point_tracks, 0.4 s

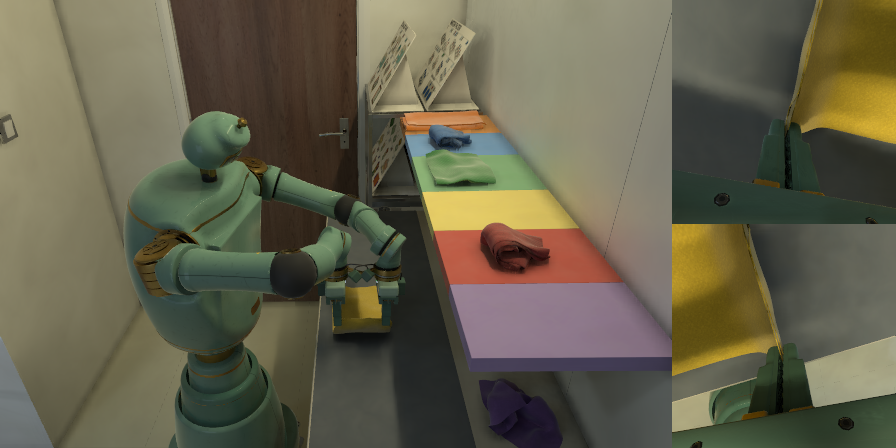R 4 247 1269, 5 95 31, -2 31 -95, 2. L 128 246 1267, 1 95 33, 1 -33 95, 2. Base. Camera 1767, -3 -87 -49
0: (334.4, 276.4, 1.231)
1: (336.7, 316.9, 1.279)
2: (336.5, 321.2, 1.258)
10: (386.1, 276.1, 1.228)
11: (384.5, 316.4, 1.278)
12: (385.2, 320.8, 1.256)
base: (0.000, 0.000, 0.000)

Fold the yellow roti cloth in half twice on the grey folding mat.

0: (334.4, 273.9, 1.235)
1: (336.6, 314.8, 1.281)
2: (336.4, 319.0, 1.259)
10: (386.2, 273.4, 1.231)
11: (384.6, 314.2, 1.279)
12: (385.3, 318.5, 1.257)
